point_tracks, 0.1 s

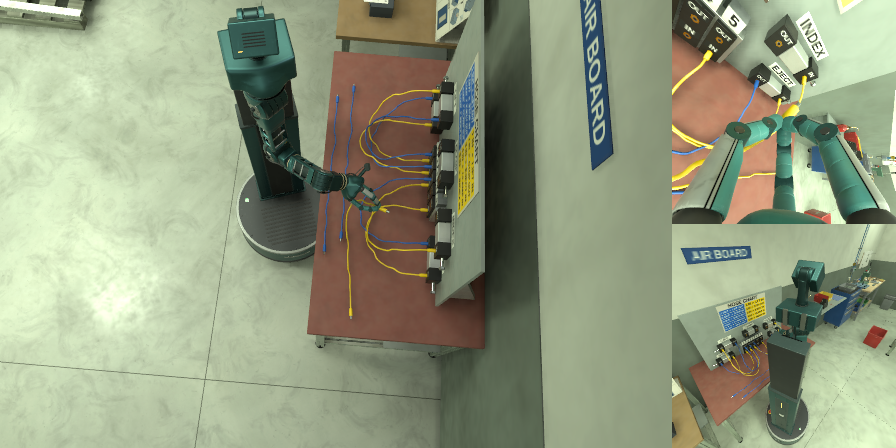R 147 -68 1949, 77 56 29, -23 68 -70, 0, tips 0 -10 154, 5 3 152, -8 5 154. Base. Camera 2122, 3 -30 -95
0: (350.2, 185.3, 1.914)
1: (375.8, 202.6, 1.956)
2: (374.9, 206.2, 1.942)
3: (0.000, -0.010, 0.154)
4: (0.005, 0.003, 0.152)
5: (-0.008, 0.005, 0.154)
base: (0.000, 0.000, 0.000)

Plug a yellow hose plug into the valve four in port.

0: (353.3, 181.5, 1.938)
1: (378.8, 196.7, 1.986)
2: (378.4, 200.3, 1.973)
3: (0.000, -0.001, 0.149)
4: (-0.001, -0.001, 0.148)
5: (0.003, -0.002, 0.148)
